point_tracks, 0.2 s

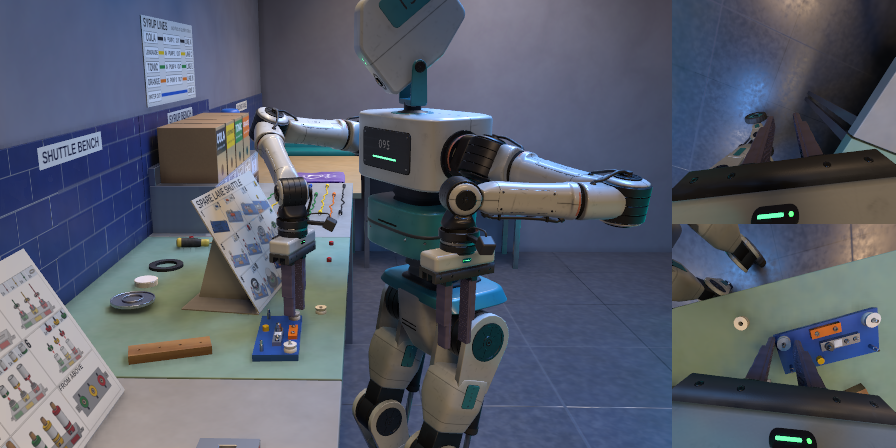R -92 183 1424, 0 97 24, -40 22 -89, 34. L 211 204 1153, 1 97 24, -88 12 -46, 35. Base. Camera 565, -1 -97 -24
0: (292.3, 253.9, 1.396)
1: (299.0, 302.1, 1.448)
2: (287.7, 310.3, 1.400)
10: (456.1, 273.1, 1.124)
11: (441.1, 340.1, 1.140)
12: (465.3, 333.9, 1.166)
base: (0.000, 0.000, 0.000)

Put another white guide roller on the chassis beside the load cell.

0: (291.8, 241.8, 1.390)
1: (298.6, 290.6, 1.443)
2: (287.1, 298.5, 1.394)
10: (437.5, 268.8, 1.160)
11: (419.8, 333.3, 1.179)
12: (450.6, 328.5, 1.199)
